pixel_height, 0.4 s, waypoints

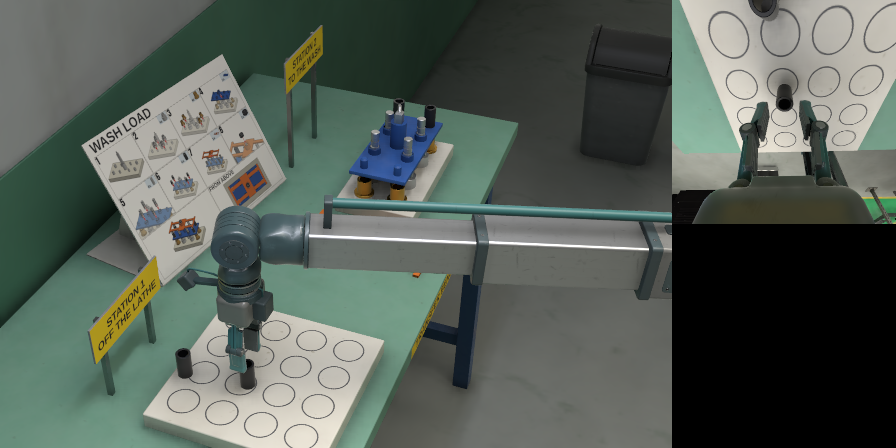R -144 1067 1111, 0 100 0, 36 0 93, 39. Base. Camera 1138, 0 59 81, 100 0 0

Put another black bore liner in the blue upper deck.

R246367035 B500500500
